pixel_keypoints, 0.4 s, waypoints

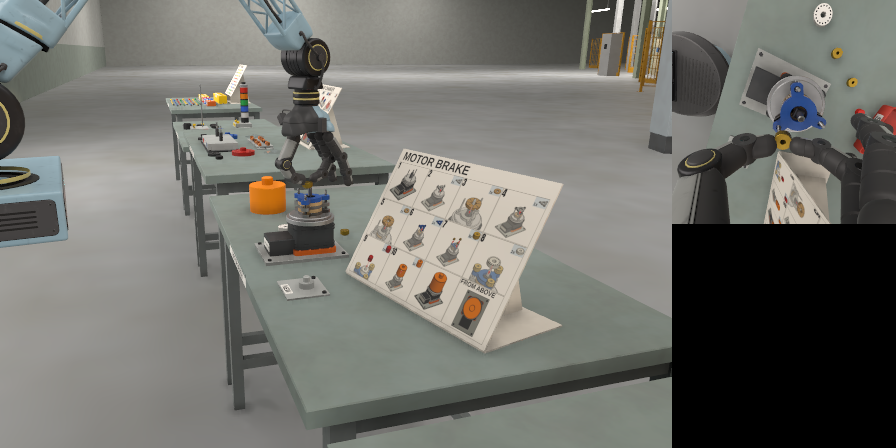R -65 -98 1371, 1 96 28, 78 -18 60, 15, tips 0 -21 158, 30 96 176, 0 17 160, -30 95 176. Base. Camera 472, 0 -96 -28

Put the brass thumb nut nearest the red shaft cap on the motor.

R468362499466440502473439495t500506497i500501500m500491496r500500500 B500500500
